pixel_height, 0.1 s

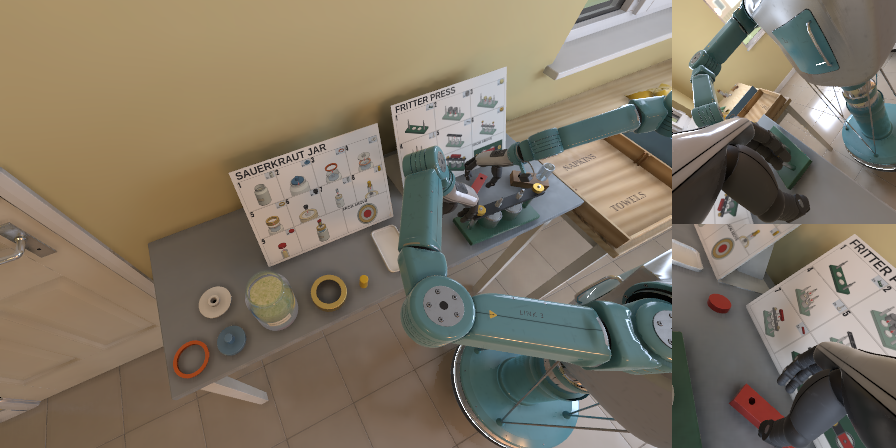R 432 788 666, 1 100 0, -81 0 59, 48, tips 15 16 124, 21 78 125, 4 78 125. L 261 652 430, 0 100 1, -98 0 -18, 45, tips 15 -17 125, 21 -77 125, 4 -77 126. Base. Camera 846, -3 84 54, 100 4 0

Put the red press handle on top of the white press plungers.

R477180053500500501501t500500500i500500500m500500500 L450218193500500500501t500501500i500500500m500500500 B500500500
